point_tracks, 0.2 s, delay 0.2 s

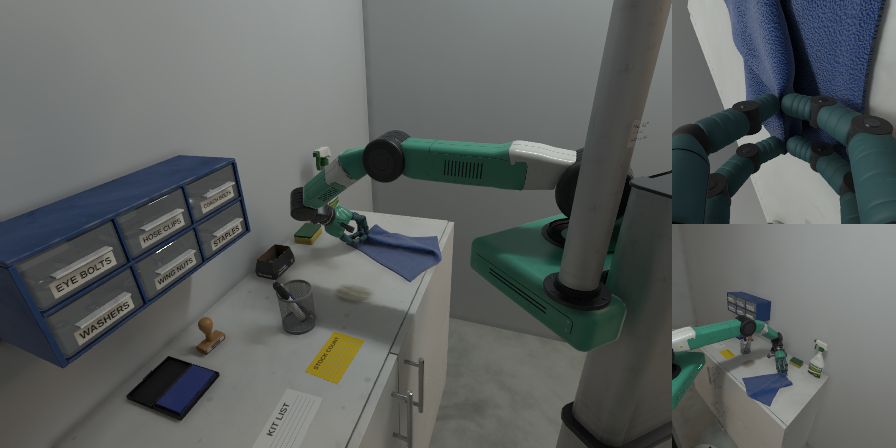R 81 29 1209, 68 33 65, -46 89 3, 0, tips 18 -10 145, 18 6 143, -18 9 145, -18 -9 144. Camera 598, -9 -89 -44
0: (334.6, 219.3, 1.131)
1: (361.8, 229.2, 1.208)
2: (358.9, 234.9, 1.209)
3: (0.018, -0.010, 0.145)
4: (0.018, 0.006, 0.143)
5: (-0.018, 0.009, 0.145)
6: (-0.018, -0.009, 0.144)

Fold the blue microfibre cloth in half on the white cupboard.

0: (334.6, 219.3, 1.131)
1: (363.0, 226.9, 1.208)
2: (357.7, 237.1, 1.209)
3: (0.018, -0.016, 0.147)
4: (0.018, 0.016, 0.147)
5: (-0.018, 0.017, 0.147)
6: (-0.018, -0.016, 0.147)
